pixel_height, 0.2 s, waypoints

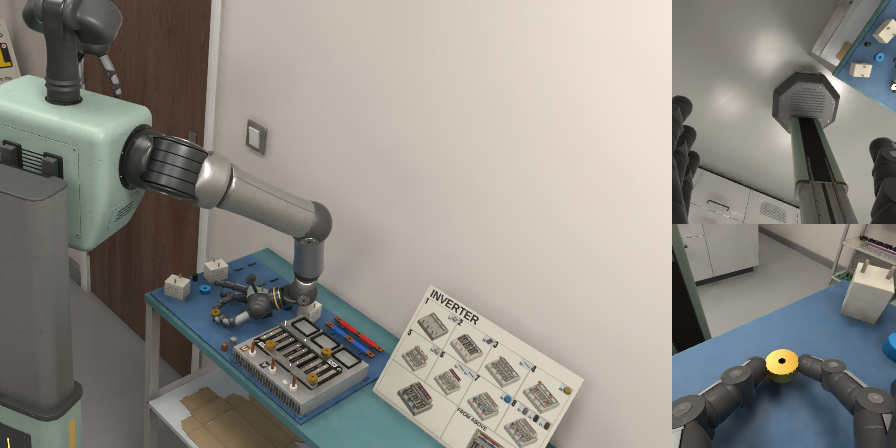R -146 1208 1602, -92 39 -4, -11 -16 98, 20, tips 0 -21 145, 23 89 140, 0 17 147, -23 89 140. L -524 692 1795, 0 100 0, 94 0 -33, 126, tips 0 76 145, 23 -74 147, 0 -74 147, -23 -74 147. Base. Camera 1239, 7 49 87, 99 -14 0

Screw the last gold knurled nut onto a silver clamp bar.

R218313025500500500485t500503499i500499500m500495498r500500500 L091084547500500500500 B500500500
